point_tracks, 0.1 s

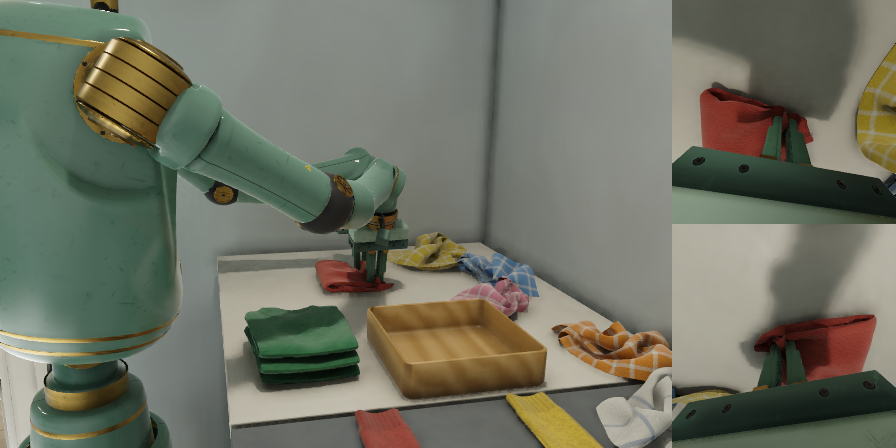R 80 110 1246, -4 91 41, -97 6 -23, 8. L 56 87 1337, 2 99 16, 97 -6 23, 8. Base. Camera 1222, 1 -97 -24
0: (378.1, 223.2, 1.197)
1: (380.5, 276.1, 1.249)
2: (367.4, 277.2, 1.243)
10: (359.4, 208.6, 1.317)
11: (366.4, 262.3, 1.340)
12: (354.2, 263.2, 1.334)
base: (0.000, 0.000, 0.000)

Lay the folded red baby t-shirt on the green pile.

0: (377.9, 225.4, 1.198)
1: (379.2, 278.5, 1.249)
2: (367.8, 279.4, 1.243)
10: (358.8, 210.6, 1.319)
11: (364.6, 264.3, 1.341)
12: (353.9, 265.0, 1.336)
